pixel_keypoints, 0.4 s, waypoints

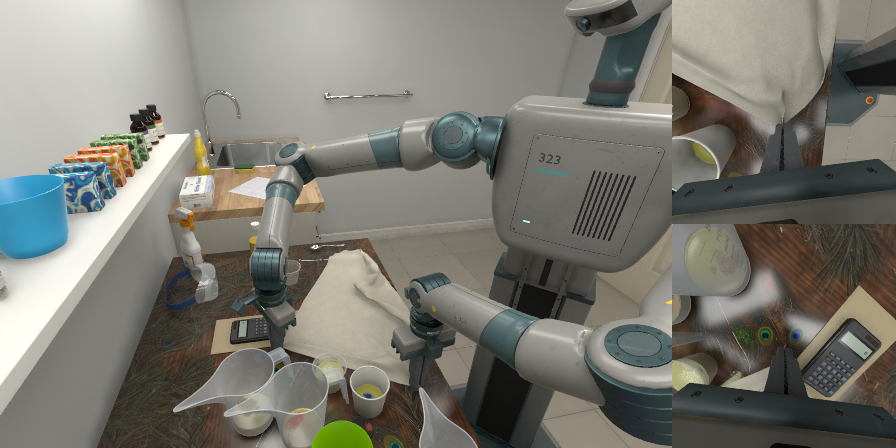R -148 316 880, -1 88 48, -63 -38 68, 2. L 185 364 801, 0 88 47, 94 -16 32, 3. Camera 1508, 0 -89 -46

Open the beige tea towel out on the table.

R437625499444684496439673502 L586673498585727500573732498
